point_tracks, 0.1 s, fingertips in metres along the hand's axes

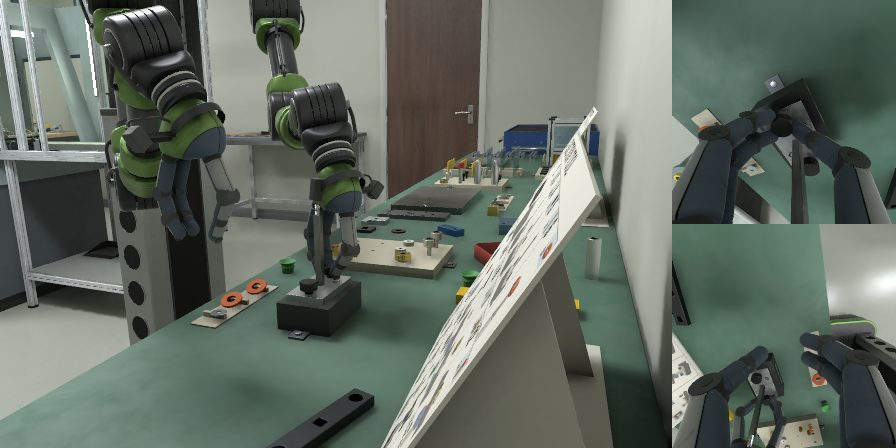R -168 4 673, 3 97 22, -83 -10 54, 35, tips 0 -26 145, 12 26 147, -12 26 147. L -9 62 812, -9 97 23, 53 24 -81, 14, tips 0 16 144, 12 -17 146, -12 -13 145. Base. Camera 313, -3 -97 -23
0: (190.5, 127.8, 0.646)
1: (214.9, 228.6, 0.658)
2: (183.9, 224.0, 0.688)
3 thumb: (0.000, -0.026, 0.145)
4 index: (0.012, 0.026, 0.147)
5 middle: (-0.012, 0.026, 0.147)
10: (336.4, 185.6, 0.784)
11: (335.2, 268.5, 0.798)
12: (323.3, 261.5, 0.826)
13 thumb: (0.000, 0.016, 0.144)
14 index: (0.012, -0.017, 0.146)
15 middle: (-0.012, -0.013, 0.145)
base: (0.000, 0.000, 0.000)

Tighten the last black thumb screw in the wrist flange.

0: (190.6, 127.8, 0.646)
1: (215.0, 228.6, 0.658)
2: (183.9, 223.9, 0.688)
4 index: (0.012, 0.025, 0.147)
10: (337.5, 184.6, 0.786)
11: (338.1, 267.8, 0.797)
12: (323.2, 260.8, 0.826)
13 thumb: (0.000, 0.017, 0.144)
14 index: (0.012, -0.019, 0.146)
15 middle: (-0.012, -0.016, 0.145)
